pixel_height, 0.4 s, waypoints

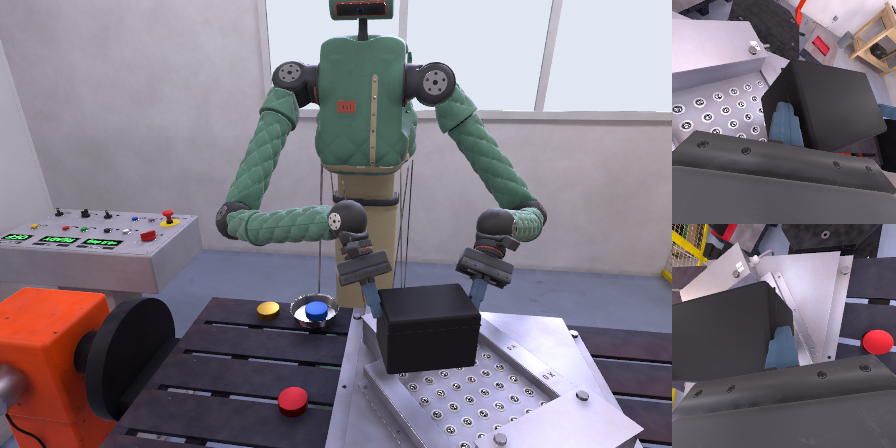R 77 530 732, 28 78 -55, -96 19 -22, 0. L 286 533 749, -40 59 -71, -92 -30 27, 0. Camera 793, -1 41 91, 100 2 0

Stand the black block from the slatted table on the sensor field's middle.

R428321243500484498501 L507310241500488503501
